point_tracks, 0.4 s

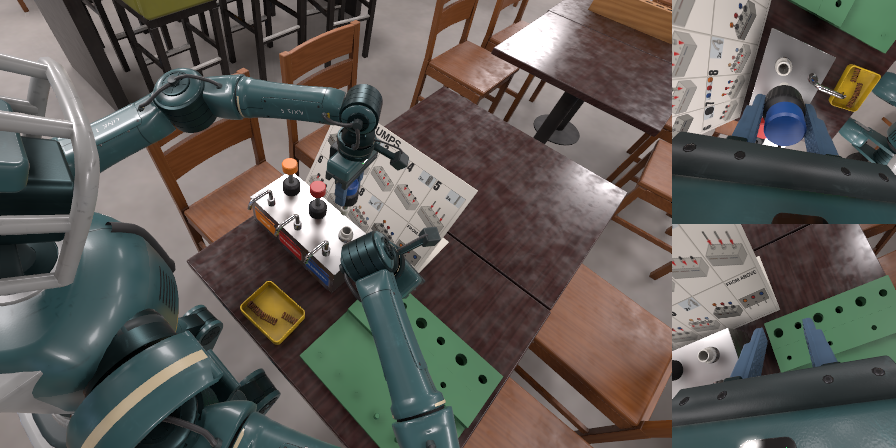R 135 87 692, 43 19 88, 57 70 -43, 44. L 25 -67 748, -8 57 82, -59 64 -50, 44. Base. Camera 850, 7 -57 -82
0: (385.5, 262.2, 0.587)
1: (394.1, 255.6, 0.706)
2: (415.7, 280.6, 0.679)
10: (354.0, 148.9, 0.650)
11: (338.0, 200.4, 0.732)
12: (355.3, 182.3, 0.764)
base: (0.000, 0.000, 0.000)

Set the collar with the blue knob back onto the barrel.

0: (392.1, 287.7, 0.574)
1: (405.3, 270.9, 0.690)
2: (428.4, 296.8, 0.663)
10: (356.3, 169.1, 0.687)
11: (342.5, 214.5, 0.772)
12: (356.3, 199.4, 0.798)
